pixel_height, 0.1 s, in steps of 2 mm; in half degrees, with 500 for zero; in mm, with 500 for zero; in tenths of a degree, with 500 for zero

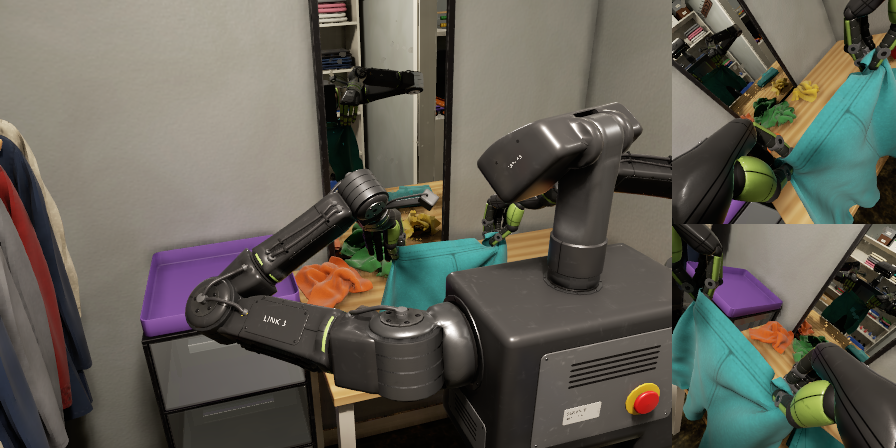R 294 462 938, -24 97 2, -61 -17 78, 0, tips 19 48 121, 16 59 126, 3 51 124, -13 50 122, -28 51 109. L 84 461 890, 11 99 11, -21 14 -97, 0, tips 18 -52 120, 30 -57 127, 3 -50 123, -12 -48 122, -28 -50 109. Base. Camera 1580, -2 40 92, 100 6 0

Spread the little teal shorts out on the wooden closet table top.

R485246544500500500500t500524486i504477491m502494496r500499500 L387262545500500500500t502480488i490522490m501505497l500500500 B500500500
